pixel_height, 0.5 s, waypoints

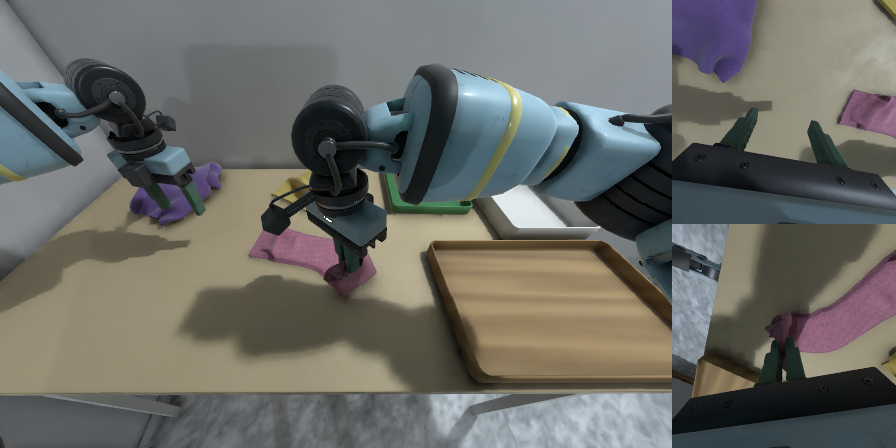R 21 301 209, 12 99 -7, -66 13 74, 7. L -316 301 347, 0 100 0, 98 0 -20, 70. Base. Head 2 46. Camera 404, 0 71 70, 100 0 0

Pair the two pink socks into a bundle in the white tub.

R337248112497493497501 L180205103 B500500500
